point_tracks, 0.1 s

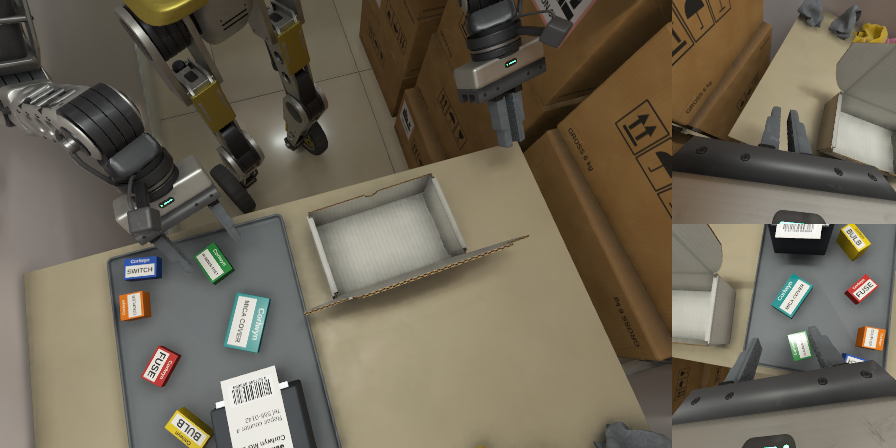R -178 33 536, 30 66 69, -81 55 -17, 66. L 260 -132 569, 36 82 44, -88 46 -14, 11. Base. Camera 642, 1 -27 -96
0: (154.9, 184.1, 0.453)
1: (234.8, 229.4, 0.544)
2: (181.3, 264.0, 0.529)
10: (495.4, 52.6, 0.516)
11: (501.1, 139.1, 0.567)
12: (518.1, 130.3, 0.571)
base: (0.000, 0.000, 0.000)

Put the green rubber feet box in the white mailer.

0: (132.9, 188.0, 0.446)
1: (218.0, 228.9, 0.540)
2: (165.2, 265.9, 0.525)
10: (495.8, 52.9, 0.516)
11: (501.7, 139.4, 0.566)
12: (518.7, 130.5, 0.570)
